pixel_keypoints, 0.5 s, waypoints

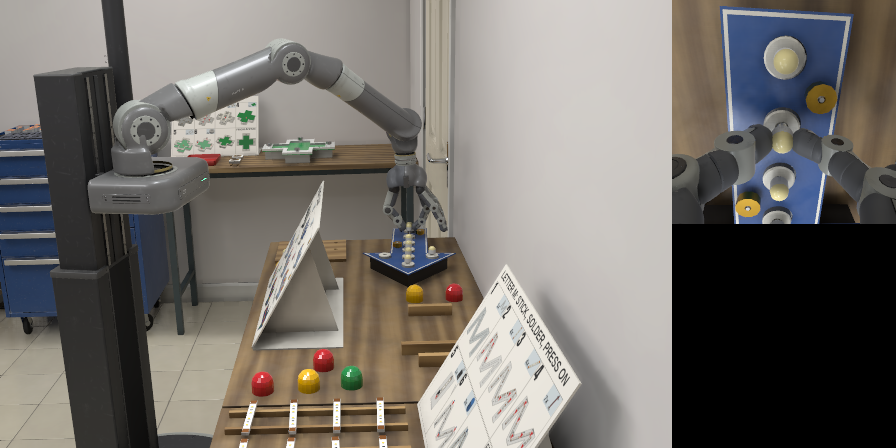R 208 -1 2193, 8 96 27, 99 -5 -12, 12, tips 0 -20 174, 30 95 176, 0 15 176, -30 96 176. Base. Camera 700, -3 -96 -28

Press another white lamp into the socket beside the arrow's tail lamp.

R569446502568507502575507502t500511496i500500500m500484493r500500500 B500500500
